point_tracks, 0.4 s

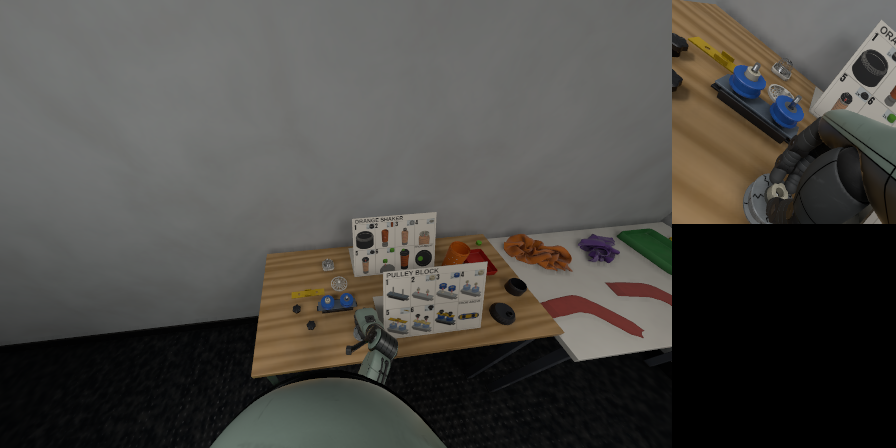R 103 428 906, 0 70 72, -12 -71 69, 14, tips 20 40 148, 31 73 150, 8 73 149, -13 48 73. Base. Head -5 43. Camera 976, 0 -73 -69
0: (363.2, 317.0, 0.820)
1: (361.3, 333.1, 0.895)
2: (359.6, 324.4, 0.918)
3: (0.020, 0.040, 0.148)
4: (0.031, 0.073, 0.150)
5: (0.008, 0.073, 0.149)
6: (-0.013, 0.048, 0.073)
base: (0.000, 0.000, 0.000)
head: (-0.080, 0.758)

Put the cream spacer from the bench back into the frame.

0: (363.6, 315.6, 0.810)
1: (361.2, 330.1, 0.889)
2: (360.3, 324.9, 0.903)
3: (0.021, 0.049, 0.145)
4: (0.029, 0.067, 0.148)
5: (0.008, 0.069, 0.147)
6: (-0.013, 0.050, 0.068)
